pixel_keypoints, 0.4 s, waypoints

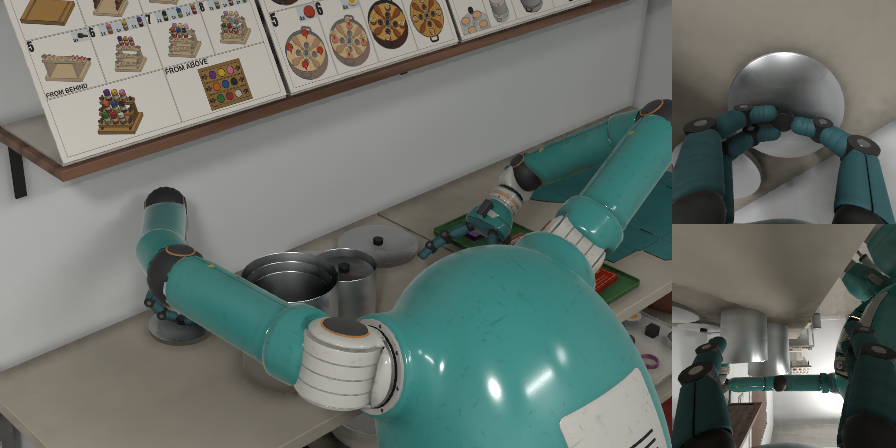R 220 81 2004, -61 76 -22, 68 36 -65, 126, tips 0 -75 145, 12 74 147, -12 74 147. L -282 178 1990, 6 88 46, -99 -1 14, 11, tips 0 15 130, 12 -15 131, -12 -10 131. Base. Camera 1110, 1 -88 -47

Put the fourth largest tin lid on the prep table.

R654490500t500500500i500499499m500499500 L338558500336642500358643500t500506500i500494500m500493500 B500500500
